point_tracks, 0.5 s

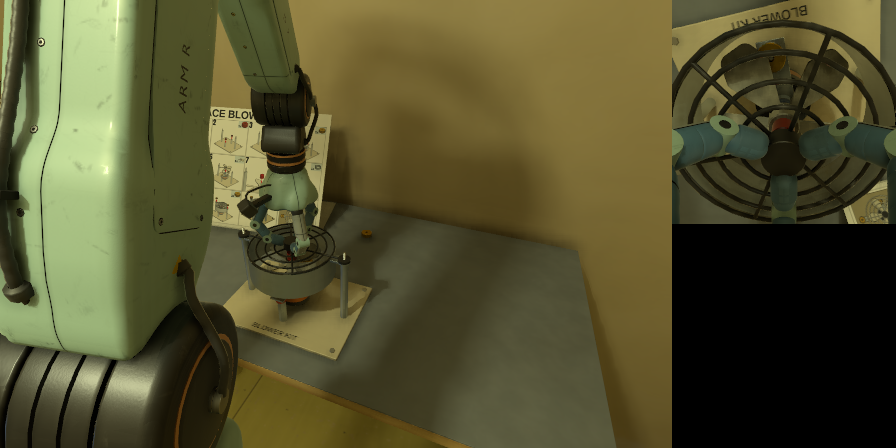R -78 38 672, -1 85 52, -43 -48 77, 22, tips 0 -20 131, 16 10 131, -16 9 130. Base. Camera 526, 0 -85 -53
0: (286.8, 182.7, 0.609)
1: (294.7, 251.0, 0.655)
2: (286.7, 238.5, 0.688)
3: (0.000, -0.020, 0.131)
4: (0.016, 0.010, 0.131)
5: (-0.016, 0.009, 0.130)
base: (0.000, 0.000, 0.000)

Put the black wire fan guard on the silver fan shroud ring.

0: (286.9, 182.8, 0.609)
1: (295.9, 252.9, 0.651)
2: (285.6, 236.9, 0.692)
3: (0.000, -0.027, 0.132)
4: (0.023, 0.014, 0.131)
5: (-0.022, 0.013, 0.131)
